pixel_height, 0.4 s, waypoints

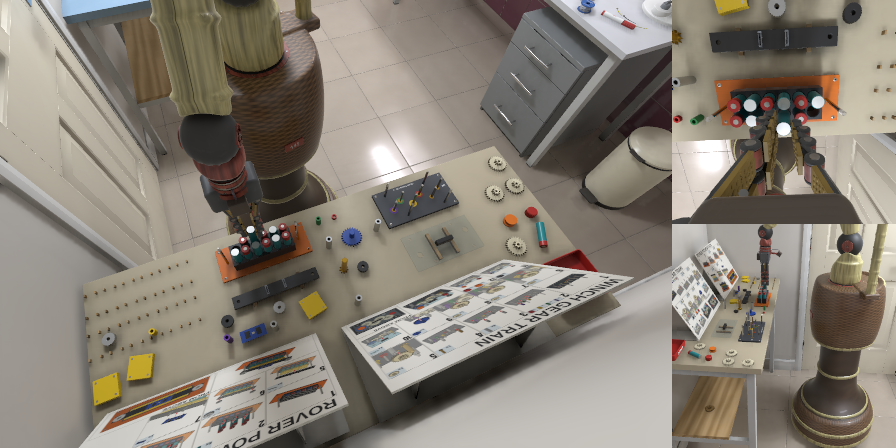R -171 662 350, 0 100 0, -93 0 -37, 16. Base. Camera 774, 2 88 48, 100 -2 0

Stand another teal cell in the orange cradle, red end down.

R249228104500500500484
